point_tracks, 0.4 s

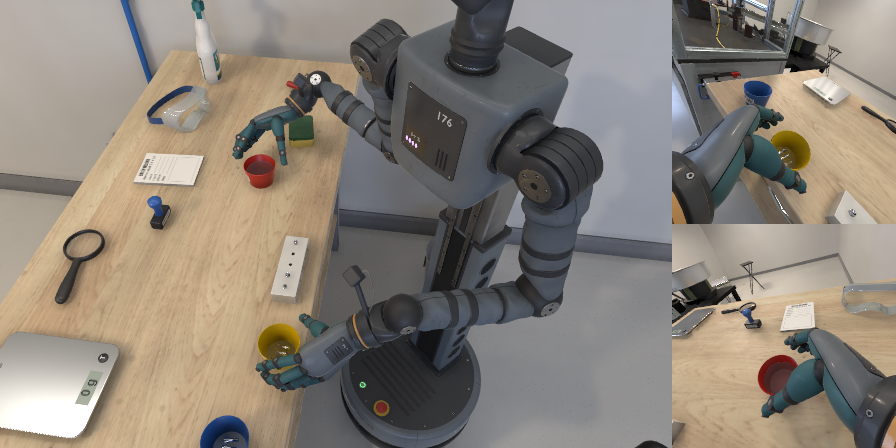R -180 -160 1181, -18 98 -1, -97 -17 14, 96, tips 15 -12 123, 21 106 124, 4 106 125, -13 107 122, -28 104 102. L -89 209 869, -67 6 74, 55 -64 55, 96, tips 15 12 123, 21 -106 124, 4 -106 125, -13 -107 122, -28 -104 102. Camera 1718, 0 -65 -76
0: (268.4, 106.3, 1.182)
1: (282.8, 159.6, 1.172)
2: (236.3, 152.1, 1.189)
3: (0.015, -0.012, 0.123)
4: (0.021, 0.106, 0.124)
5: (0.004, 0.106, 0.125)
6: (-0.013, 0.107, 0.122)
7: (-0.028, 0.104, 0.102)
10: (329.2, 351.3, 0.780)
11: (303.1, 317.8, 0.900)
12: (263.1, 368.7, 0.837)
13: (0.015, 0.012, 0.123)
14: (0.021, -0.106, 0.124)
15: (0.004, -0.106, 0.125)
16: (-0.013, -0.107, 0.122)
17: (-0.028, -0.104, 0.102)

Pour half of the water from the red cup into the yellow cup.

0: (267.3, 116.8, 1.188)
1: (281.7, 170.0, 1.179)
2: (235.5, 162.3, 1.195)
10: (321.9, 352.2, 0.800)
11: (297.2, 319.4, 0.920)
12: (257.8, 369.2, 0.857)
